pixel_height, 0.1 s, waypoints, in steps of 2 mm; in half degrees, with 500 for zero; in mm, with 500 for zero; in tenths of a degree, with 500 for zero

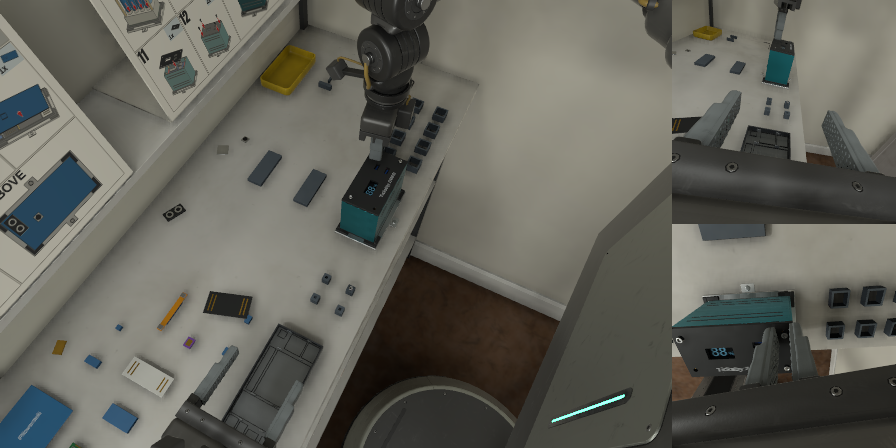R 85 620 520, 0 100 -1, 30 1 95, 13. L -79 602 137, 45 14 88, 89 0 -46, 84. Base. Camera 1585, 2 86 51, 100 -2 0

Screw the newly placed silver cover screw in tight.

R377147483500500500496 L262373491 B500500500
